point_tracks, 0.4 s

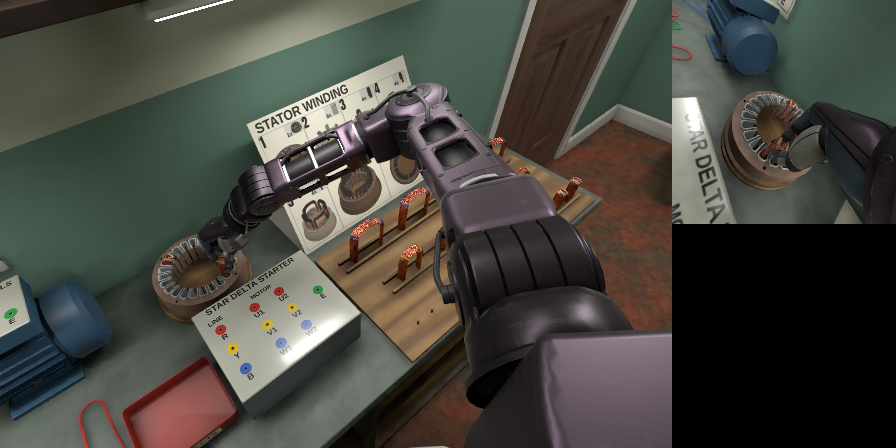R -216 72 732, -2 77 64, -96 -20 21, 0, tips 13 29 104, 14 46 105, 5 37 58, -9 35 51, -18 34 47. Base. Camera 674, -4 -67 -74
0: (209.1, 210.8, 0.655)
1: (226.0, 261.9, 0.730)
2: (216.5, 259.6, 0.734)
3: (0.013, 0.029, 0.104)
4: (0.014, 0.046, 0.105)
5: (0.005, 0.037, 0.058)
6: (-0.009, 0.035, 0.051)
7: (-0.018, 0.034, 0.047)
base: (0.000, 0.000, 0.000)

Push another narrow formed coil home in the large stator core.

0: (211.0, 215.3, 0.663)
1: (227.5, 265.4, 0.738)
2: (218.2, 263.1, 0.742)
3: (0.014, 0.032, 0.103)
4: (0.014, 0.043, 0.104)
6: (-0.008, 0.034, 0.051)
7: (-0.018, 0.033, 0.047)
